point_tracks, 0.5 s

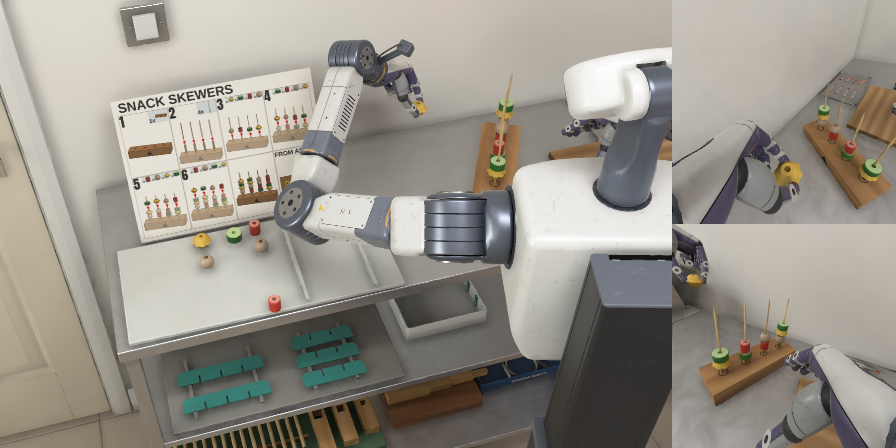R 511 -154 1747, -47 65 60, -30 -75 59, 96, tips 15 -12 123, 21 106 124, 4 106 125, -13 107 122, -28 104 102. L 170 -250 1761, 49 72 49, -30 67 -68, 13, tips 15 -26 124, 15 -65 126, 6 -44 66, -10 -41 60, -21 -41 54. Base. Camera 1261, -1 -72 -69
0: (619.0, 107.1, 1.675)
1: (593.7, 169.3, 1.713)
2: (567.4, 130.2, 1.781)
3: (0.015, -0.012, 0.123)
4: (0.021, 0.106, 0.124)
5: (0.004, 0.106, 0.125)
6: (-0.013, 0.107, 0.122)
7: (-0.028, 0.104, 0.102)
10: (389.6, 57.7, 1.703)
11: (414.2, 108.9, 1.750)
12: (417.8, 99.8, 1.773)
13: (0.015, -0.026, 0.124)
14: (0.015, -0.065, 0.126)
15: (0.006, -0.044, 0.066)
16: (-0.010, -0.041, 0.060)
17: (-0.021, -0.041, 0.054)
base: (0.000, 0.000, 0.000)

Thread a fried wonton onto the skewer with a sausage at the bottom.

0: (619.2, 107.1, 1.675)
1: (593.9, 169.2, 1.713)
2: (567.6, 130.2, 1.781)
10: (433.5, 31.5, 1.727)
11: (454.6, 83.8, 1.771)
12: (458.4, 79.0, 1.783)
13: (0.015, -0.034, 0.123)
14: (0.016, -0.057, 0.124)
16: (-0.010, -0.041, 0.059)
